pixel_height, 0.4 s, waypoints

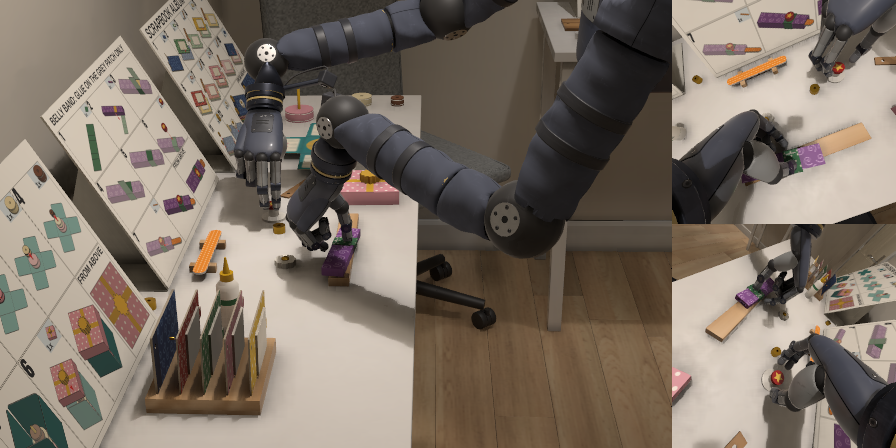R -122 700 1676, 0 100 0, -8 0 -100, 36, tips 15 21 125, 23 73 125, 6 72 125, -10 40 66, -21 39 59. L -25 707 1517, 39 87 29, 91 -40 -2, 12, tips 15 -27 125, 15 -65 125, 6 -43 74, -10 -40 66, -22 -39 60. Camera 740, -1 41 91, 100 3 0

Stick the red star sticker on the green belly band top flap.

R271196036500500500497t500502500i500499500m500499500r500500500l500500500 L332241029500500500488t500493499i500501500m500500499r500500500l501500500
